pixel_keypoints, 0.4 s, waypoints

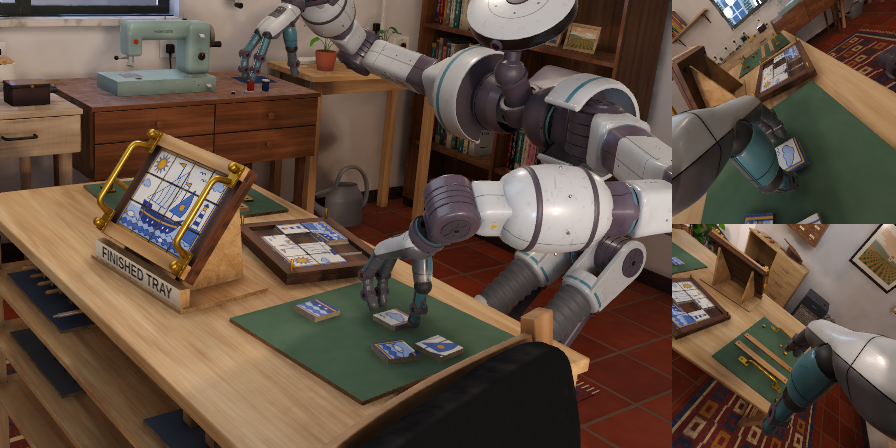R -156 -376 2286, -8 94 33, -73 17 -66, 119, tips 21 -14 152, 30 130 154, 6 130 155. L 106 146 1622, -8 94 33, 63 30 -71, 68, tips 21 -14 153, 30 -102 154, 6 -102 154. Base. Camera 693, 8 -94 -32

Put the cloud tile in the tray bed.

R439200500t500500500i500500500m500500500 L566534502577644501542615503t500500500i500500500m500500500 B500500500
